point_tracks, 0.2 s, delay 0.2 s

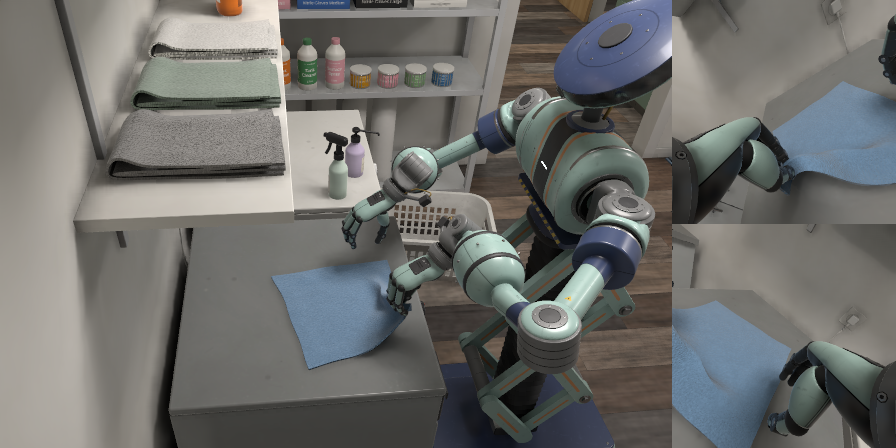R 74 42 1473, -10 79 60, -96 9 -28, 50, tips 14 14 123, 22 79 126, 4 79 126, -13 78 122. L 143 175 1309, -12 80 59, 94 -11 33, 0, tips 20 -43 123, 19 -59 126, 4 -51 125, -12 -48 122. Camera 1036, 2 -78 -62
0: (371.0, 200.7, 1.401)
1: (377.7, 238.7, 1.483)
2: (351.3, 241.4, 1.463)
3: (0.014, 0.014, 0.123)
4: (0.022, 0.079, 0.126)
5: (0.004, 0.079, 0.126)
6: (-0.013, 0.078, 0.122)
10: (410.3, 260.8, 1.237)
11: (403.9, 301.2, 1.312)
12: (395.8, 302.6, 1.305)
13: (0.020, -0.043, 0.123)
14: (0.019, -0.059, 0.126)
15: (0.004, -0.051, 0.125)
16: (-0.012, -0.048, 0.122)

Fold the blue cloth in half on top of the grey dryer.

0: (373.9, 210.0, 1.408)
1: (383.1, 246.4, 1.489)
2: (357.2, 249.8, 1.476)
3: (0.015, 0.015, 0.124)
4: (0.021, 0.079, 0.126)
6: (-0.013, 0.079, 0.122)
10: (410.8, 270.1, 1.247)
11: (406.5, 309.3, 1.323)
12: (398.4, 311.0, 1.317)
13: (0.020, -0.071, 0.108)
14: (0.020, -0.035, 0.116)
15: (0.005, -0.042, 0.120)
16: (-0.012, -0.049, 0.122)
